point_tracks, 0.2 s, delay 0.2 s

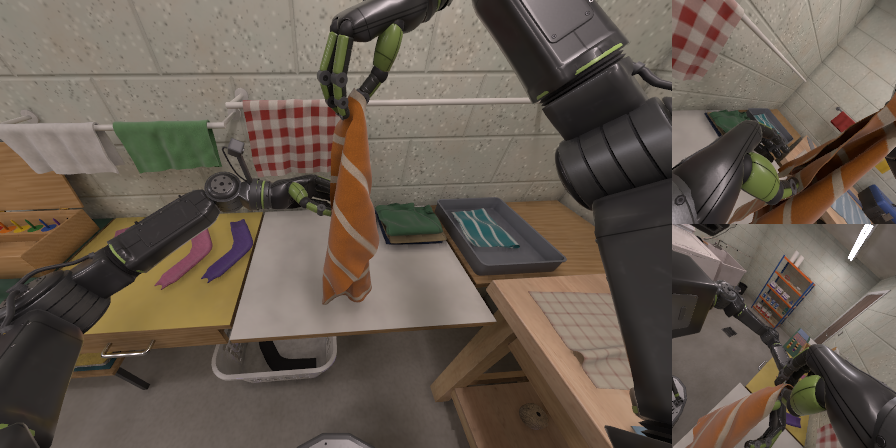R 18 -157 308, -23 79 57, -92 2 -39, 0, tips 14 45 121, 22 55 125, 4 56 124, -12 52 122, -27 54 109. L 1 -39 459, 84 47 -27, -52 55 -65, 37, tips 15 -21 125, 21 -73 125, 4 -73 125, -12 -73 121, -27 -75 110. Base. Head 0 40. Camera 598, 0 -76 -65
0: (377.9, -14.5, 0.240)
1: (354.9, 109.2, 0.312)
2: (341.7, 106.6, 0.304)
3: (0.014, 0.045, 0.121)
4: (0.022, 0.055, 0.125)
5: (0.004, 0.056, 0.124)
6: (-0.012, 0.052, 0.122)
7: (-0.027, 0.054, 0.109)
10: (289.1, 178.9, 0.491)
11: (328.1, 210.8, 0.440)
12: (342.6, 196.9, 0.477)
13: (0.015, -0.021, 0.125)
14: (0.021, -0.073, 0.125)
15: (0.004, -0.073, 0.125)
16: (-0.012, -0.073, 0.121)
17: (-0.027, -0.075, 0.110)
base: (0.000, 0.000, 0.000)
head: (0.002, 0.699)

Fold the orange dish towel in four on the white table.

0: (378.0, -14.7, 0.240)
1: (355.0, 109.1, 0.312)
2: (341.8, 106.5, 0.304)
3: (0.017, 0.055, 0.117)
4: (0.021, 0.046, 0.121)
5: (0.004, 0.054, 0.123)
6: (-0.012, 0.053, 0.122)
10: (289.6, 179.1, 0.489)
11: (329.8, 210.6, 0.440)
12: (343.5, 196.8, 0.476)
13: (0.014, -0.021, 0.125)
14: (0.021, -0.072, 0.125)
15: (0.004, -0.072, 0.125)
16: (-0.013, -0.074, 0.122)
17: (-0.027, -0.074, 0.110)
